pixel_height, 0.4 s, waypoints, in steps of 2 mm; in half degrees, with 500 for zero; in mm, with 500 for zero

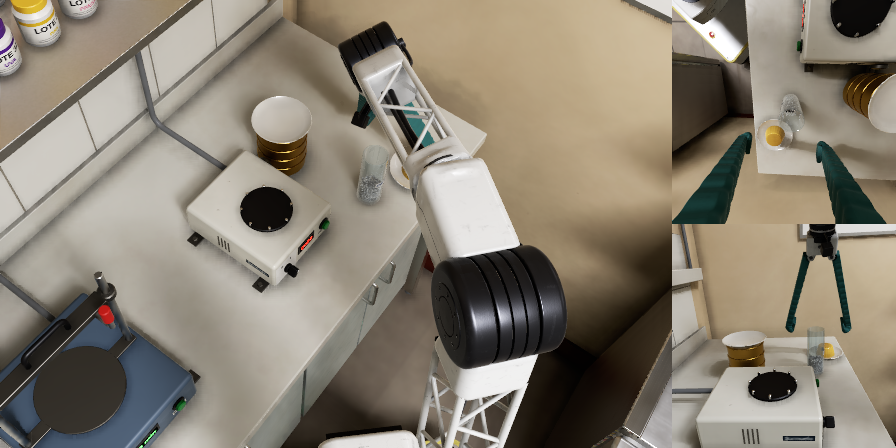R 219 1236 966, 26 92 31, -76 -1 65, 164. Camera 2250, 5 85 52, 100 -6 0

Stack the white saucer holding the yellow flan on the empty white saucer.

R419153478500504499497
